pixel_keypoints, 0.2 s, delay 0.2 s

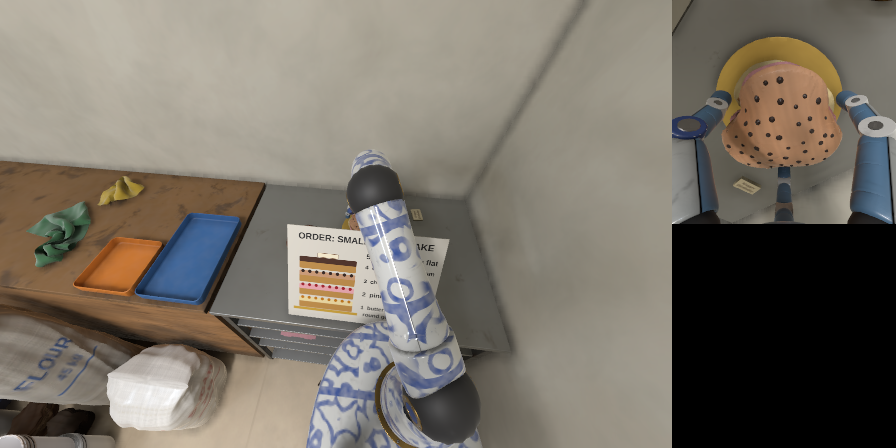R 116 -17 897, 0 63 77, -22 -76 62, 129, tips 0 -73 148, 62 36 148, -63 37 148. Base. Camera 753, 0 -63 -77

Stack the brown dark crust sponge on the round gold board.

R533458500537517495524469504t500493499i506504499m494503499 B500500500
